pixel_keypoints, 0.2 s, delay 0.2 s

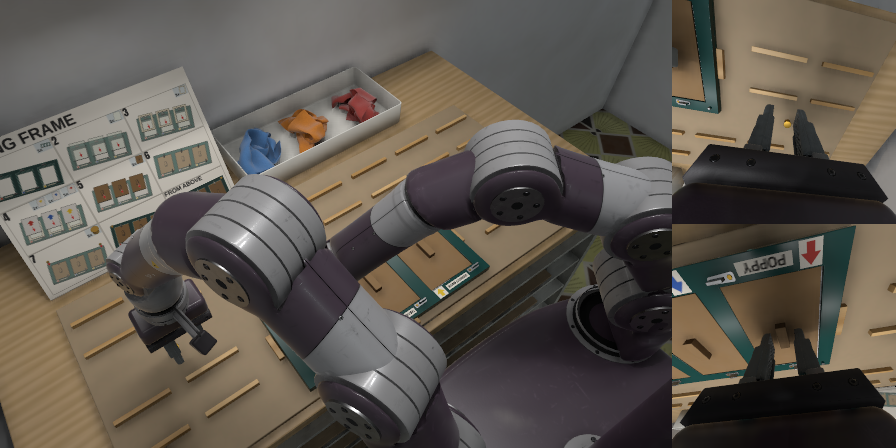R -37 158 905, -14 44 89, -81 46 -35, 30. L -227 188 803, 3 63 77, -81 47 -35, 30. Base. Camera 849, -2 -63 -78

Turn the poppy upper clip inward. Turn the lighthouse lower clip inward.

R485587472489610475465634475 L331621500 B500500500
